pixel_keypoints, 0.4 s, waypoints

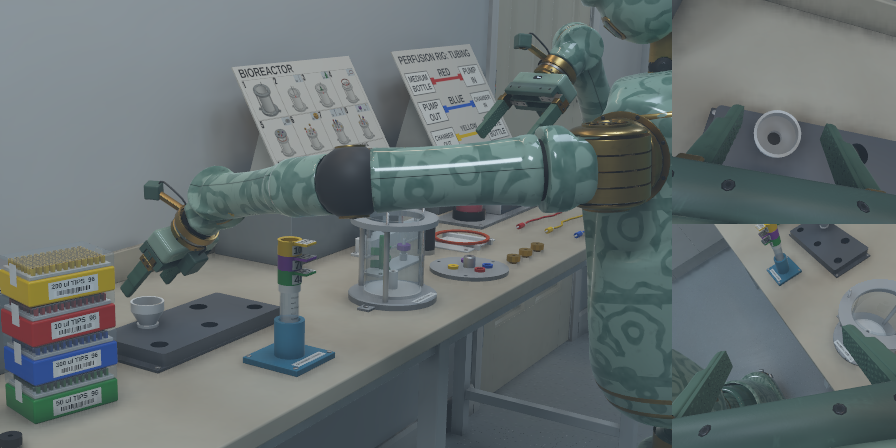R 285 -151 1777, -62 73 -29, -56 -15 82, 110. L -290 89 1664, -58 61 54, 55 -18 81, 77. Base. Camera 566, 2 -97 -23

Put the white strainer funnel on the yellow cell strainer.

R710288500 L352551505334607504290631504 B500500500
